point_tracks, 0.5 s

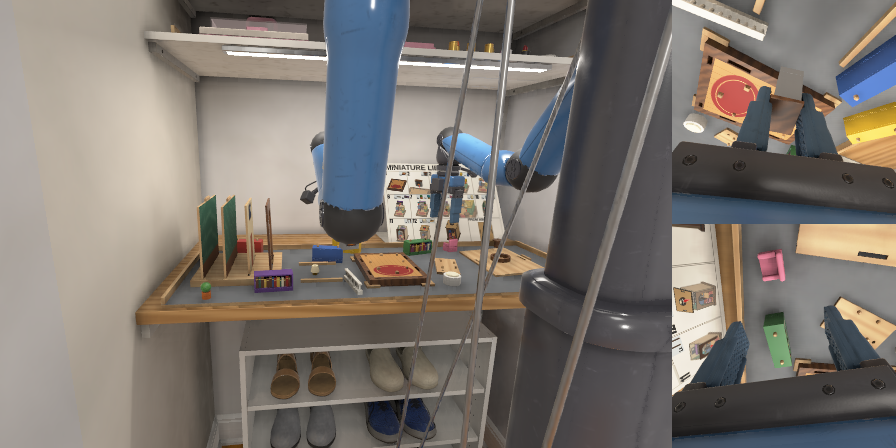R 327 -24 1068, -2 98 21, 42 20 -89, 76. L 34 28 884, 24 92 29, -45 -16 88, 27. Base. Camera 328, 2 -98 -22
0: (446.7, 175.1, 1.042)
1: (432.7, 212.3, 1.110)
2: (454.6, 218.1, 1.025)
10: (336.8, 188.6, 0.849)
11: (344.0, 232.7, 0.905)
12: (353.1, 236.2, 0.863)
base: (0.000, 0.000, 0.000)

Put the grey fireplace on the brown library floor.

10: (360.4, 188.4, 0.926)
11: (370.4, 229.7, 0.971)
12: (375.0, 232.5, 0.930)
